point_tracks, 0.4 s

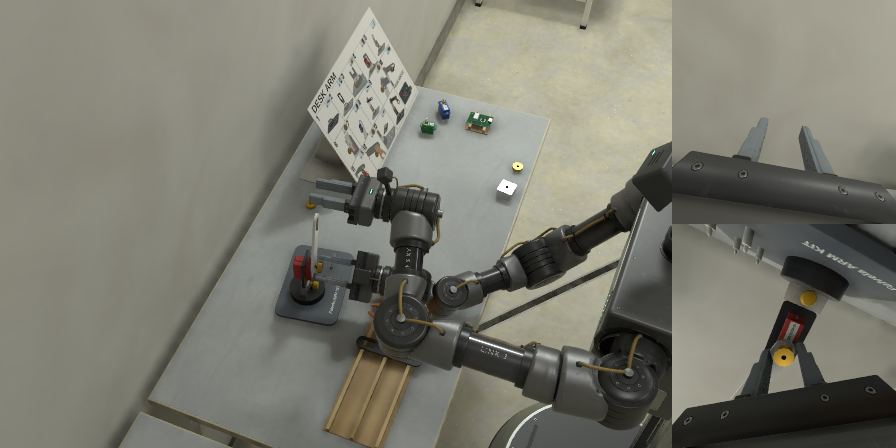R -29 100 1892, -97 -19 15, -20 98 -3, 34. L -35 -66 1686, -97 -19 15, 23 -59 78, 44. Base. Camera 1657, -3 -62 -78
0: (373.8, 277.9, 1.874)
1: (324.4, 255.5, 1.893)
2: (319.7, 278.9, 1.891)
10: (375.8, 201.6, 1.668)
11: (321.5, 181.8, 1.710)
12: (313.7, 199.4, 1.661)
base: (0.000, 0.000, 0.000)

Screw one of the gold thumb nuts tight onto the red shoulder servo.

0: (373.1, 278.2, 1.872)
1: (322.8, 256.5, 1.881)
2: (320.0, 277.9, 1.901)
10: (375.9, 201.5, 1.668)
11: (321.6, 181.7, 1.710)
12: (313.7, 199.3, 1.661)
